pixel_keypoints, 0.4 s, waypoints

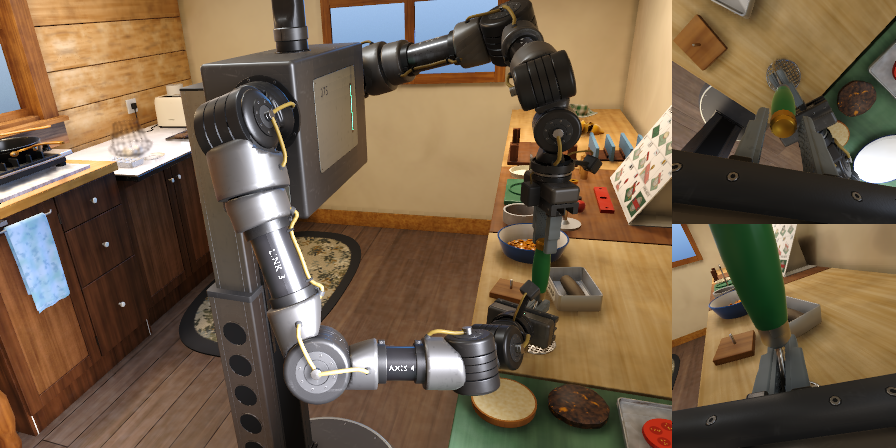R 396 157 983, 66 -21 73, 75 20 -62, 5. L 375 32 915, 7 92 39, 9 38 -92, 33. Base. Camera 632, -7 -92 -39

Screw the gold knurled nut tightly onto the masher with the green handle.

R678652500698618498708621502 L712430500722528515690522486 B500500500
